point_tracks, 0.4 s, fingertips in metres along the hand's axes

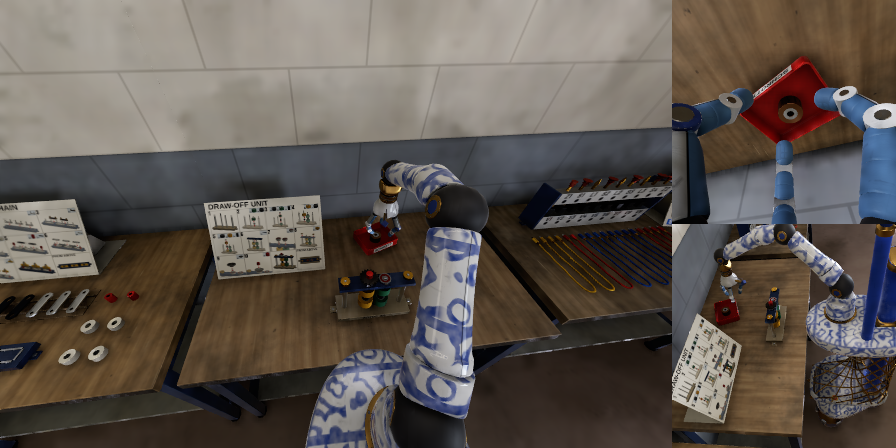R 175 16 863, 0 69 72, -74 -48 46, 62, tips 0 -39 147, 34 19 146, -33 20 147. Base. Camera 1621, 0 -73 -68
0: (385.5, 203.8, 0.776)
1: (389.6, 232.6, 0.844)
2: (371.8, 222.1, 0.882)
3 thumb: (0.000, -0.039, 0.147)
4 index: (0.034, 0.019, 0.146)
5 middle: (-0.033, 0.020, 0.147)
base: (0.000, 0.000, 0.000)

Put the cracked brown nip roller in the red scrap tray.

done
